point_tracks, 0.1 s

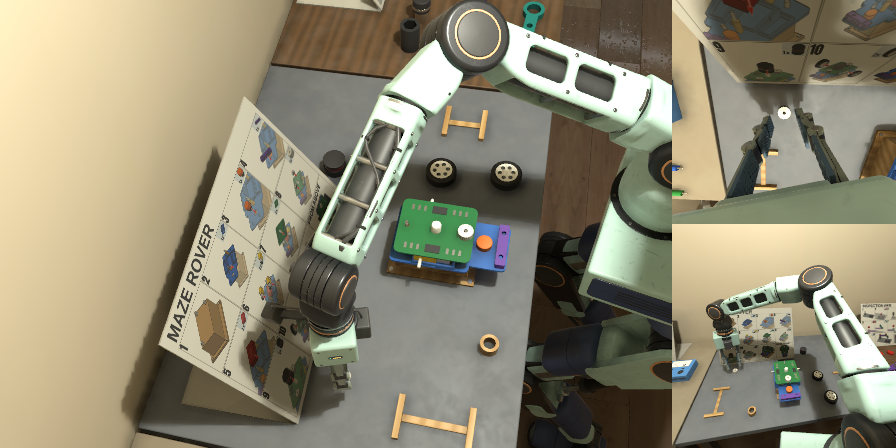R 7 216 1137, 8 52 85, -9 -84 53, 40. Base. Camera 1140, -8 -52 -85
0: (333.4, 333.1, 1.036)
1: (341.6, 383.2, 1.122)
2: (338.0, 346.0, 1.153)
base: (0.000, 0.000, 0.000)

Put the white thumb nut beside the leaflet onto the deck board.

0: (333.9, 336.7, 1.044)
1: (342.2, 386.6, 1.130)
2: (338.5, 347.6, 1.163)
